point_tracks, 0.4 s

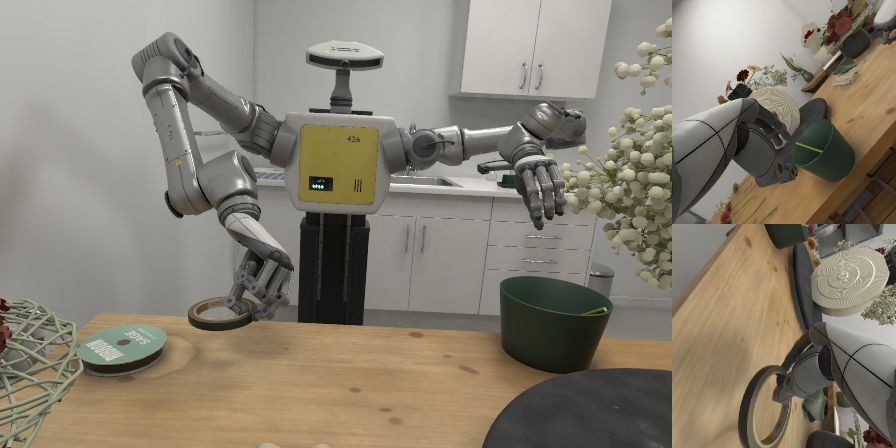R -125 133 626, -27 91 -32, 91 13 -39, 0, tips 18 39 122, 19 61 123, 7 48 68, -11 46 61. L 372 -12 805, 5 94 -34, 25 32 92, 39, tips 14 -23 134, 25 -79 135, 6 -78 135, -11 -79 131. Camera 345, 5 -97 -23
0: (273.6, 238.5, 0.664)
1: (241.5, 314.7, 0.630)
2: (253.2, 317.8, 0.622)
3: (0.018, 0.039, 0.122)
4: (0.019, 0.061, 0.123)
5: (0.007, 0.048, 0.068)
6: (-0.011, 0.046, 0.061)
10: (525.5, 157.8, 0.845)
11: (535.9, 221.3, 0.832)
12: (541.5, 210.7, 0.778)
13: (0.014, -0.023, 0.134)
14: (0.025, -0.079, 0.135)
15: (0.006, -0.078, 0.135)
16: (-0.011, -0.079, 0.131)

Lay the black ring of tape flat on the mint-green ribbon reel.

0: (211.2, 239.1, 0.642)
1: (171.9, 316.8, 0.613)
2: (182.0, 320.6, 0.603)
3: (0.019, 0.052, 0.117)
4: (0.021, 0.051, 0.118)
6: (-0.011, 0.047, 0.060)
10: (525.2, 158.0, 0.844)
11: (535.7, 221.6, 0.831)
12: (541.3, 211.0, 0.777)
13: (0.014, -0.022, 0.134)
15: (0.006, -0.077, 0.135)
16: (-0.011, -0.080, 0.131)
